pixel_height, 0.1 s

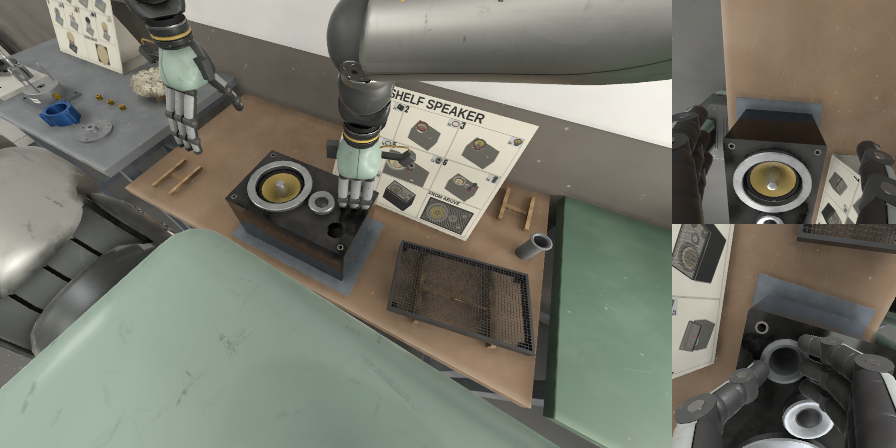R 42 412 332, 0 100 0, -12 1 -99, 25, tips 0 -22 145, 23 21 146, 0 21 147, -23 21 147. L -257 325 451, 0 100 -1, 47 1 88, 126, tips 0 76 145, 23 -74 147, 0 -74 147, -23 -74 146. Base. Camera 588, 0 85 52, 100 0 0

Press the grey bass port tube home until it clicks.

R354193173500500500499t500501500i500501500m500500500r500500500 L213122263t500500500i500499500m500500500r500500500 B500500500
